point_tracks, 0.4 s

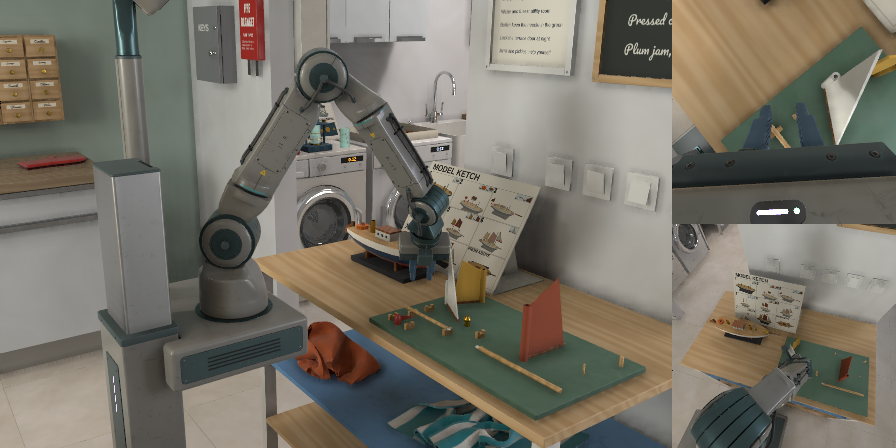R 199 117 1609, 2 71 71, 100 0 -2, 28. Camera 671, 0 -96 -28
0: (423.9, 237.7, 1.524)
1: (409.8, 273.1, 1.610)
2: (430.2, 273.2, 1.609)

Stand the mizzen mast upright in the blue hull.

0: (436.7, 246.6, 1.495)
1: (413.1, 281.3, 1.575)
2: (432.0, 278.9, 1.589)
